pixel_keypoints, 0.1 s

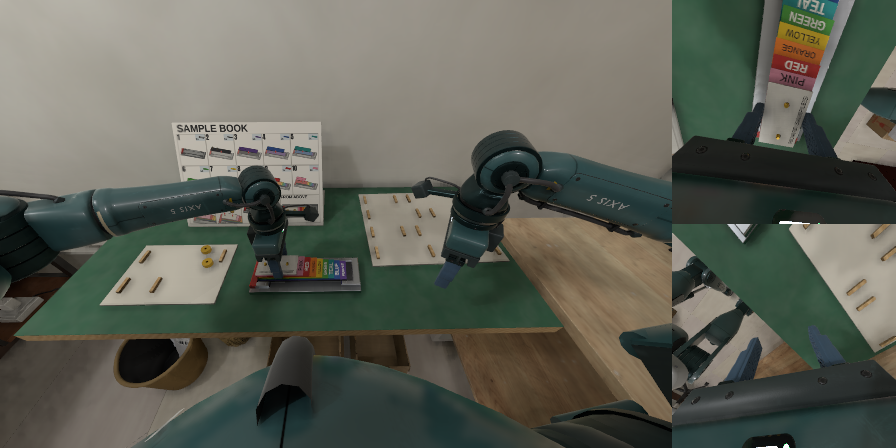R 204 77 416, 0 73 68, 46 -60 65, 66. L -132 90 529, 0 73 68, 2 68 -73, 54. Base. Camera 1368, 0 -73 -68

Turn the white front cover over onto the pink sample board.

R635488500 L434501502441580490447535511 B500500500
